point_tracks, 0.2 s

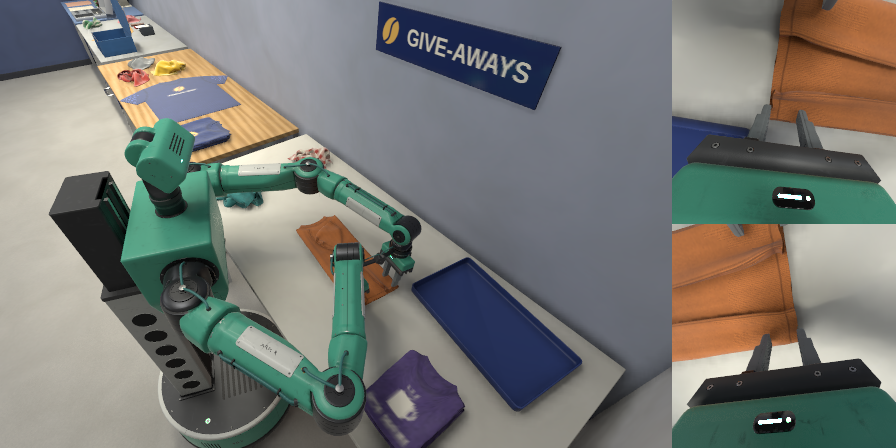R 61 226 1075, 13 67 73, 50 59 -63, 38. L 180 179 1127, -12 77 63, -50 -59 63, 38. Base. Camera 950, 0 -73 -69
0: (350.7, 273.1, 0.987)
1: (349.3, 288.0, 1.093)
2: (359.1, 301.3, 1.057)
10: (397.7, 250.9, 1.052)
11: (384.0, 270.9, 1.146)
12: (394.6, 283.0, 1.109)
base: (0.000, 0.000, 0.000)

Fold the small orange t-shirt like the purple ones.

0: (350.4, 274.3, 0.991)
1: (349.0, 289.0, 1.097)
2: (358.8, 302.2, 1.061)
10: (397.2, 251.9, 1.057)
11: (383.6, 271.7, 1.150)
12: (394.1, 283.9, 1.114)
